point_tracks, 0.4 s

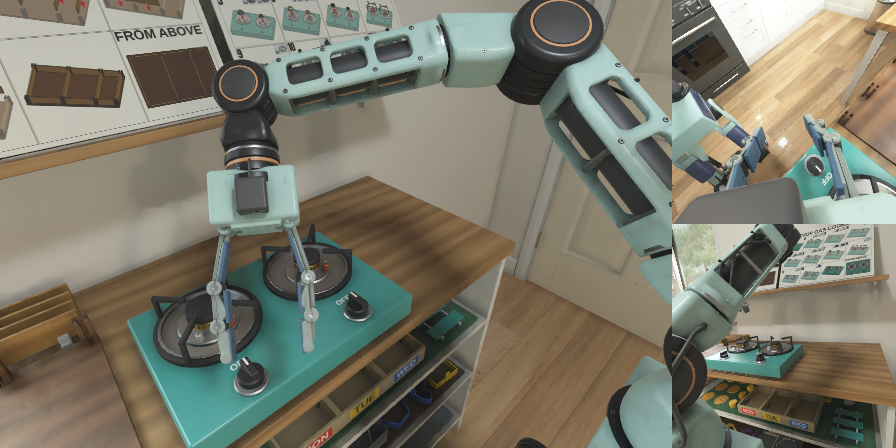R -73 121 406, 12 97 -19, -99 10 -11, 70. Base. Camera 1291, -2 -85 -53
0: (257.2, 226.7, 0.428)
1: (308.4, 330.6, 0.411)
2: (223.8, 341.9, 0.401)
base: (0.000, 0.000, 0.000)

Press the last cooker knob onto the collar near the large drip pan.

done
